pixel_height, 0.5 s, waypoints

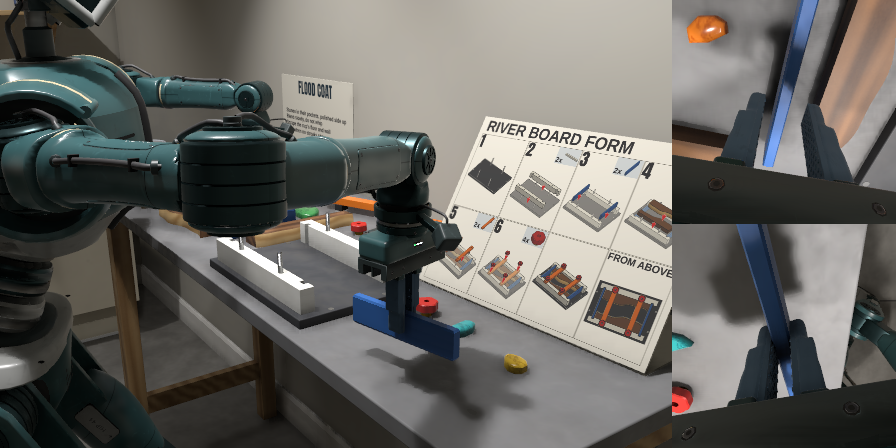R 75 384 837, 0 100 0, -71 0 -70, 11. L -167 383 1443, 0 100 -1, 54 -1 -84, 30. Base. Camera 456, -1 29 96, 100 2 0

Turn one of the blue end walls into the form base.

R392277117500460500489 L258198073 B500500500
